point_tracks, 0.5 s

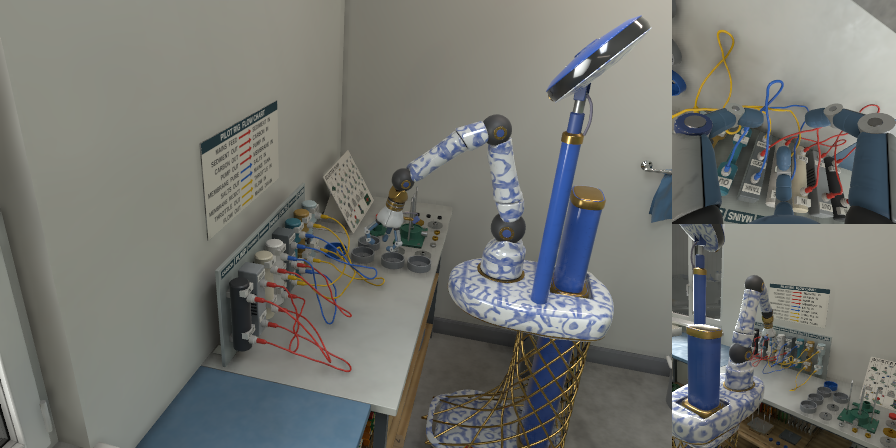R 155 71 1937, -24 85 47, -36 37 -86, 50, tips 0 -33 134, 29 17 134, -29 16 134. Base. Camera 1158, 2 -90 -43
0: (390.5, 213.8, 1.880)
1: (383.4, 239.8, 1.967)
2: (377.5, 248.1, 1.907)
3: (0.000, -0.033, 0.134)
4: (0.029, 0.017, 0.134)
5: (-0.029, 0.016, 0.134)
base: (0.000, 0.000, 0.000)

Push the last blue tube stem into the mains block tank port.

0: (392.4, 213.8, 1.880)
1: (386.2, 240.0, 1.966)
2: (380.2, 248.5, 1.906)
5: (-0.029, 0.017, 0.134)
